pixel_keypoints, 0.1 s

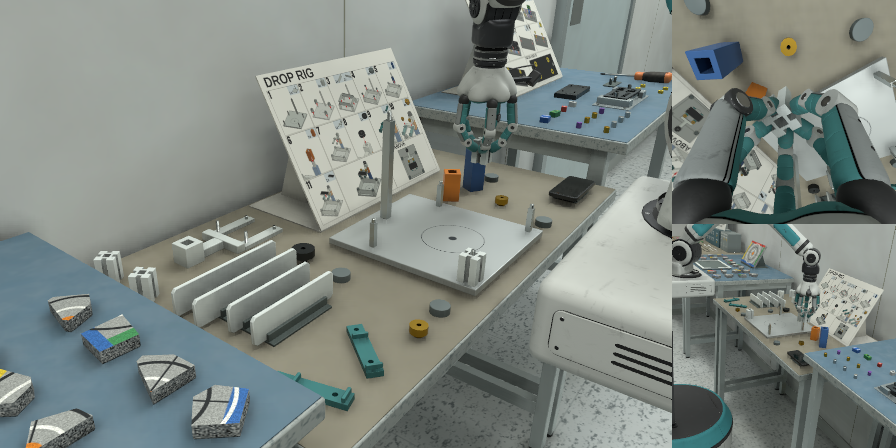R 278 -152 1132, 2 90 44, -59 37 -72, 20, tips 0 -19 146, 20 -5 145, 9 15 144, -8 15 144, -18 -6 145. Base. Camera 471, 0 -91 -42

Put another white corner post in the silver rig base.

R632290474629384471623389480t500512493i483502491m496490495r503487493l517505490 B500500500
